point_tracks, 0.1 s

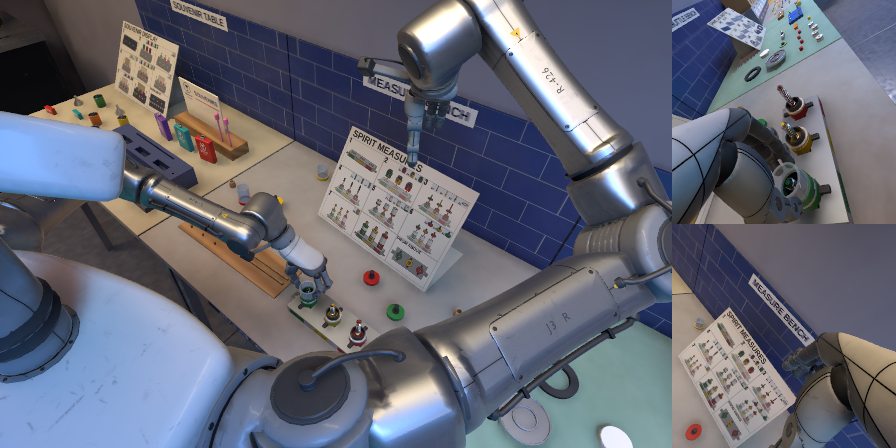R 141 -149 693, -1 70 72, 36 -67 65, 104, tips 9 -10 133, 25 112 135, 7 113 135, -11 113 131. L -69 158 972, -1 69 72, -94 -26 24, 33, tips 14 -25 134, 26 -74 136, 7 -74 135, -11 -46 60. Base. Camera 892, 1 -70 -72
0: (427.3, 71.5, 0.607)
1: (407.1, 157.7, 0.652)
2: (422.8, 120.5, 0.733)
3: (0.009, -0.010, 0.133)
4: (0.025, 0.112, 0.135)
5: (0.007, 0.113, 0.135)
6: (-0.011, 0.113, 0.131)
10: (304.7, 256.5, 0.885)
11: (297.2, 283.9, 0.978)
12: (316.9, 290.3, 0.966)
13: (0.014, -0.025, 0.134)
14: (0.026, -0.074, 0.136)
15: (0.007, -0.074, 0.135)
16: (-0.011, -0.046, 0.060)
base: (0.000, 0.000, 0.000)

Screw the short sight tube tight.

0: (428.3, 71.7, 0.606)
1: (408.0, 158.0, 0.652)
2: (423.6, 120.7, 0.733)
10: (304.8, 255.5, 0.887)
11: (301.6, 282.1, 0.982)
12: (312.3, 291.0, 0.964)
13: (0.016, -0.048, 0.128)
14: (0.025, -0.062, 0.133)
15: (0.007, -0.063, 0.132)
